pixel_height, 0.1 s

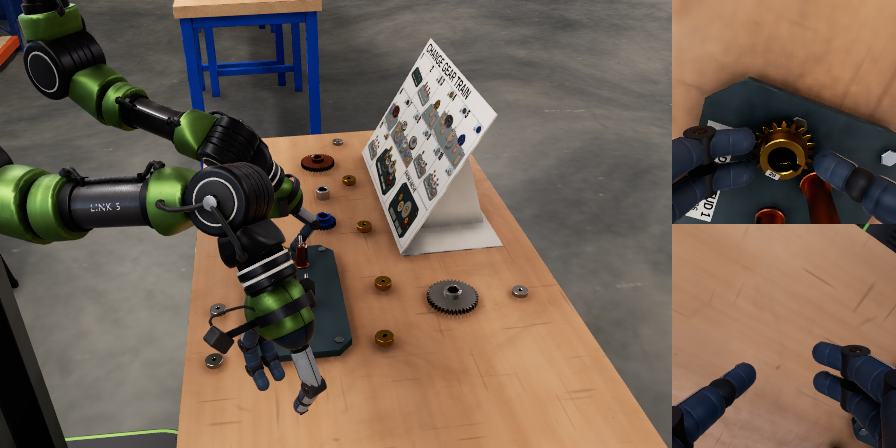R -71 571 551, 0 100 0, -67 0 74, 40, tips 0 -29 145, 12 28 147, -12 28 146. L -112 674 968, 0 100 0, 93 0 38, 36, tips 0 27 129, 12 -26 130, -12 -26 130. Base. Camera 698, -1 53 85, 100 2 0

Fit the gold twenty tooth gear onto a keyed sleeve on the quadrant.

R284387127500500500501t500500500i500500500m500500500 L280253027500500500501t500500500i500500500m500500500 B500500500
